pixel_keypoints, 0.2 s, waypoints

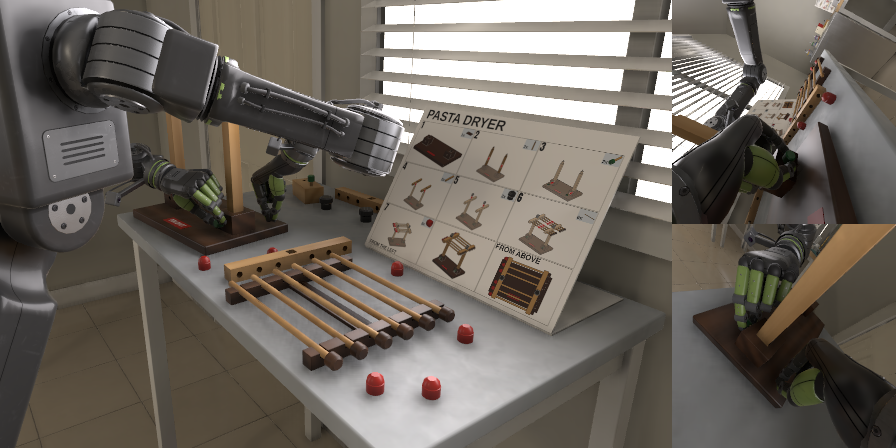R -138 -17 1161, 0 95 32, -84 -17 51, 0, tips 12 42 123, 17 49 125, 6 44 68, -10 40 60, -21 40 54. L -235 -7 1106, 66 71 23, -56 26 79, 5, tips 16 -33 124, 16 -60 125, 7 -45 63, -10 -43 56, -22 -42 51. Base. Camera 401, 0 -95 -33

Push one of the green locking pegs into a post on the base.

R431407503439493501428489504t507529485i505471483m500500497r500501497l500501498 L339428501381495499385491503t497486495i501514495m500500500r500500500l500500500
